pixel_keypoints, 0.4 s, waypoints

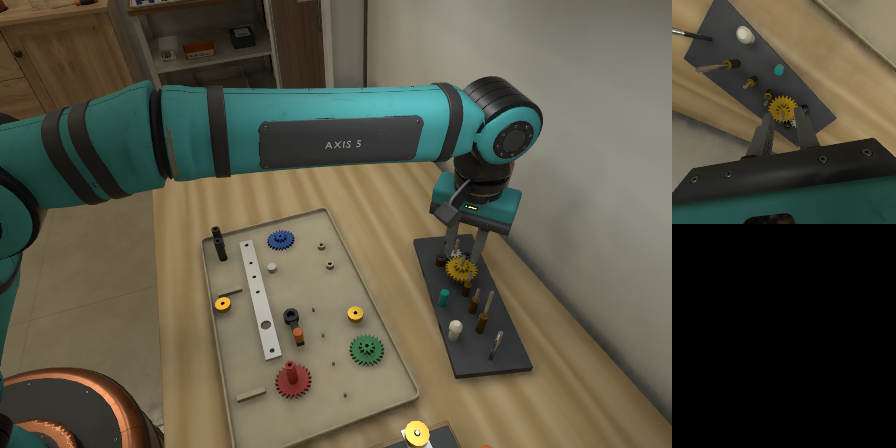R 197 40 663, 4 73 68, -89 -29 36, 29. Camera 1381, -4 -73 -69

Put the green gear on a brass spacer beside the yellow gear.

R553537387567631402532616401
